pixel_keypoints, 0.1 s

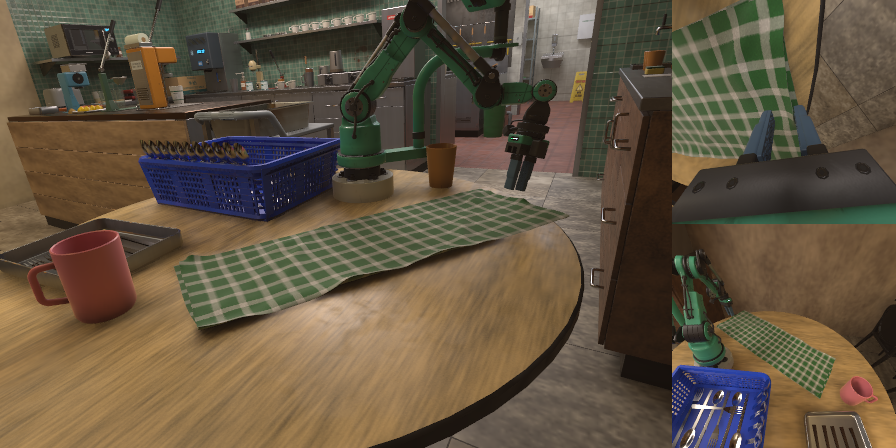R 362 -80 790, -18 95 25, 89 5 45, 22. Camera 278, -8 -93 -36

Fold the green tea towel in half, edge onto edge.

R693334478668425485685428481
